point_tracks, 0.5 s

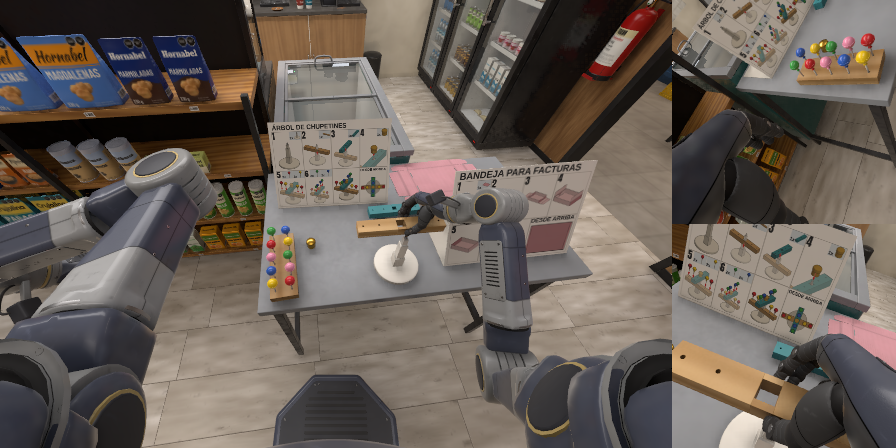R 185 0 646, -39 59 70, -10 -79 61, 33, tips 15 22 124, 24 70 125, 6 69 125, -10 42 56, -22 41 51. L -438 127 533, 0 62 79, -55 66 -52, 96, tips 15 12 123, 21 -106 124, 4 -106 125, -13 -107 122, -28 -104 102. Base. Head 0 52. Camera 1521, 0 -61 -79
0: (435.9, 191.9, 0.561)
1: (407.9, 230.9, 0.630)
2: (402.5, 215.3, 0.662)
3: (0.015, 0.022, 0.124)
4: (0.024, 0.070, 0.125)
5: (0.006, 0.069, 0.125)
6: (-0.010, 0.042, 0.056)
7: (-0.022, 0.041, 0.051)
10: (90.9, 252.6, 0.438)
11: (106.6, 303.3, 0.503)
12: (158.7, 261.7, 0.563)
13: (0.015, 0.012, 0.123)
14: (0.021, -0.106, 0.124)
15: (0.004, -0.106, 0.125)
16: (-0.013, -0.107, 0.122)
17: (-0.028, -0.104, 0.102)
base: (0.000, 0.000, 0.000)
head: (0.001, 0.908)

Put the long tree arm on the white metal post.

0: (446.8, 195.7, 0.554)
1: (416.5, 232.6, 0.627)
2: (412.2, 221.2, 0.650)
3: (0.017, 0.042, 0.119)
4: (0.023, 0.059, 0.123)
5: (0.006, 0.059, 0.122)
6: (-0.010, 0.042, 0.057)
7: (-0.021, 0.041, 0.051)
10: (90.9, 252.5, 0.439)
11: (106.6, 303.3, 0.503)
12: (158.6, 261.7, 0.563)
